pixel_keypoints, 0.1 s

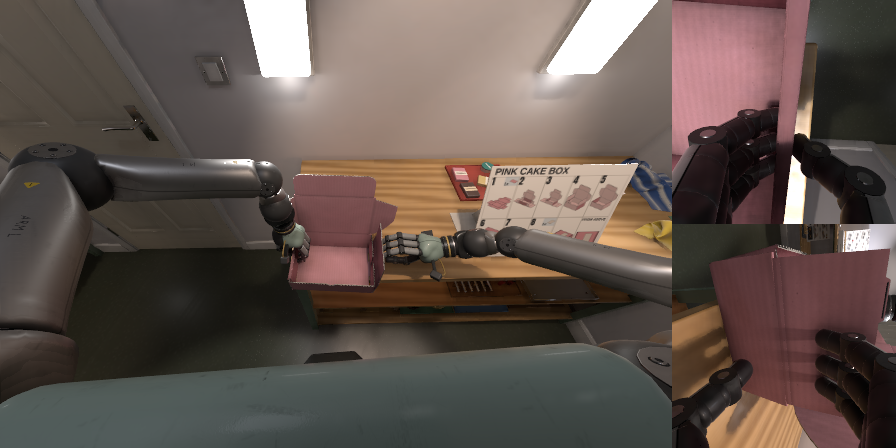R 156 89 665, -93 17 32, -36 -56 -74, 52, tips 0 -36 145, 23 34 146, 0 34 146, -23 34 147. L -127 94 722, 7 59 81, -100 0 9, 4, tips 0 12 144, 23 -9 146, 0 -9 146, -23 -9 146. Base. Head -4 54. Camera 1502, 0 -59 -81

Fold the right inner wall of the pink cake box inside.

R584532506545549509539531499t500500500i500500500m500501500r500501499 L451512505458543504463543505t500486494i500508497m500507497r500508497 B500500500
